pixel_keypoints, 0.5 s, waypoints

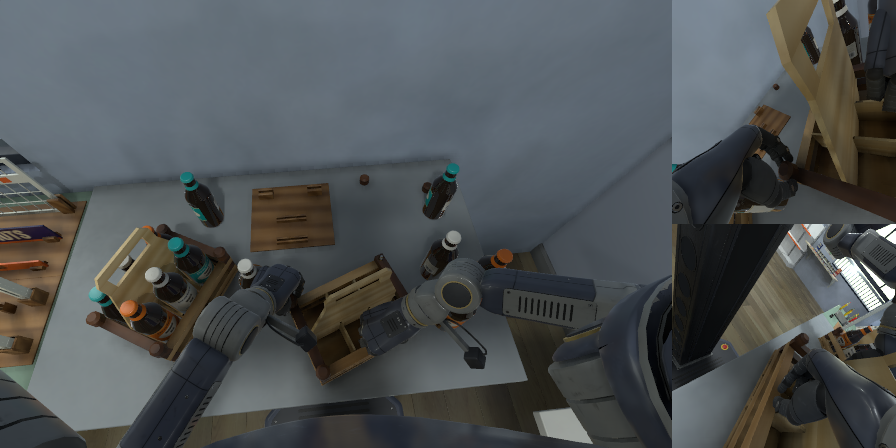R 85 235 658, -6 42 91, -89 39 -23, 0, tips 15 36 124, 16 57 125, 6 44 74, -9 40 67, -21 39 59. L -94 155 676, 0 50 87, -34 82 -47, 22, tips 15 -27 125, 24 -64 126, 7 -64 126, -10 -40 66, -21 -39 59. Base. Head -6 60. Camera 774, 0 -50 -87

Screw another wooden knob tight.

R554665515548670514537679512t501496501i500504501m500500499r500500499l500500500 L445580501451619507457604494t504462484i497517493m499516492r500500494l501499496 B500500500 E500500
